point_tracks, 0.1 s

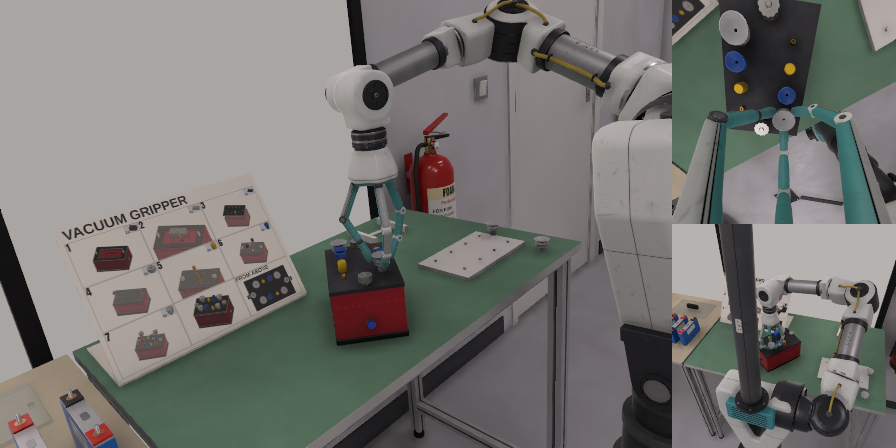R 83 61 946, 12 94 33, 93 0 -36, 26, tips 0 -19 198, 16 9 200, -17 9 199. Base. Camera 517, -13 -94 -33
0: (374.0, 193.1, 0.907)
1: (368.5, 256.1, 0.954)
2: (392.8, 256.7, 0.938)
3: (0.000, -0.019, 0.198)
4: (0.016, 0.009, 0.200)
5: (-0.017, 0.009, 0.199)
base: (0.000, 0.000, 0.000)

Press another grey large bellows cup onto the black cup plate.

0: (374.1, 195.3, 0.909)
1: (372.7, 258.1, 0.953)
2: (388.8, 258.5, 0.942)
3: (0.000, -0.010, 0.196)
4: (0.003, 0.001, 0.194)
5: (-0.003, 0.002, 0.195)
